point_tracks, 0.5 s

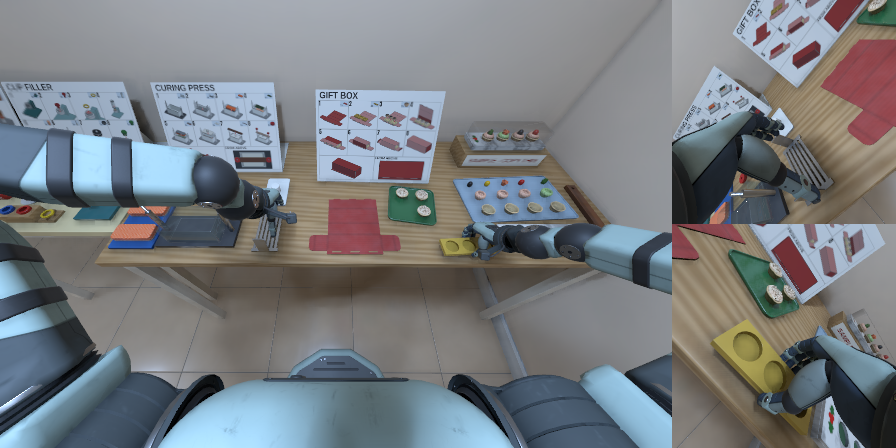R 397 61 662, 0 58 81, -6 -81 58, 48, tips 13 8 104, 18 69 105, 3 69 105, -10 69 102. L -152 -17 570, 0 58 81, -1 81 -58, 81, tips 13 10 103, 18 -89 104, 3 -90 105, -11 -90 102. Base. Head 0 54. Camera 605, 0 -58 -81
0: (492.5, 219.6, 0.564)
1: (474.2, 254.0, 0.642)
2: (464.7, 233.9, 0.681)
3: (0.013, 0.008, 0.104)
4: (0.018, 0.069, 0.105)
5: (0.003, 0.069, 0.105)
6: (-0.010, 0.069, 0.102)
10: (263.2, 181.7, 0.472)
11: (272.0, 232.7, 0.541)
12: (278.6, 201.1, 0.599)
13: (0.013, 0.010, 0.103)
14: (0.018, -0.089, 0.104)
15: (0.003, -0.090, 0.105)
16: (-0.011, -0.090, 0.102)
base: (0.000, 0.000, 0.000)
head: (0.000, 0.949)

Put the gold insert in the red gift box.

0: (460.5, 209.2, 0.540)
1: (444.3, 243.9, 0.623)
2: (438.4, 227.9, 0.654)
3: (0.013, 0.023, 0.102)
4: (0.018, 0.059, 0.104)
5: (0.003, 0.065, 0.104)
6: (-0.010, 0.068, 0.102)
10: (262.6, 181.8, 0.472)
11: (271.4, 232.8, 0.541)
12: (278.1, 201.2, 0.599)
